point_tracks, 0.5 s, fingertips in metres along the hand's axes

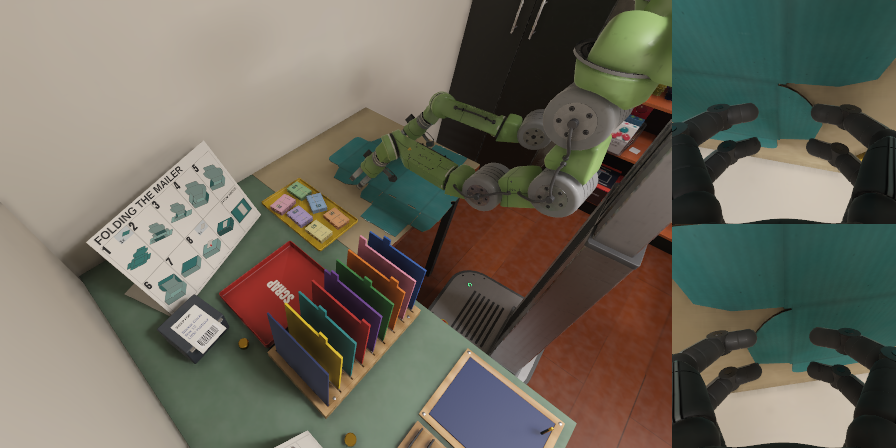R 246 -314 1418, -47 37 80, -63 49 -60, 44, tips 18 -31 131, 18 30 130, -18 30 130, -18 -30 130. L 96 -178 1300, -32 23 92, -63 67 -39, 44, tips 19 30 131, 18 -30 131, -18 -30 131, -18 30 131. Base. Camera 1680, 0 -65 -76
0: (416.3, 126.5, 1.322)
1: (400.8, 141.5, 1.437)
2: (392.2, 147.2, 1.399)
3 thumb: (0.018, -0.031, 0.131)
4 index: (0.018, 0.030, 0.130)
5 middle: (-0.018, 0.030, 0.130)
6 ring: (-0.018, -0.030, 0.130)
10: (375.1, 161.5, 1.190)
11: (355.9, 179.9, 1.287)
12: (366.5, 169.1, 1.313)
13 thumb: (0.019, 0.030, 0.131)
14 index: (0.018, -0.030, 0.131)
15 middle: (-0.018, -0.030, 0.131)
16 ring: (-0.018, 0.030, 0.131)
base: (0.000, 0.000, 0.000)

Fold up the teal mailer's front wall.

0: (418.9, 115.1, 1.285)
1: (402.7, 131.4, 1.400)
2: (394.1, 136.9, 1.362)
3 thumb: (0.018, -0.030, 0.130)
6 ring: (-0.018, -0.029, 0.130)
10: (376.4, 149.9, 1.153)
11: (356.5, 169.7, 1.250)
12: (367.5, 158.8, 1.276)
13 thumb: (0.018, 0.030, 0.131)
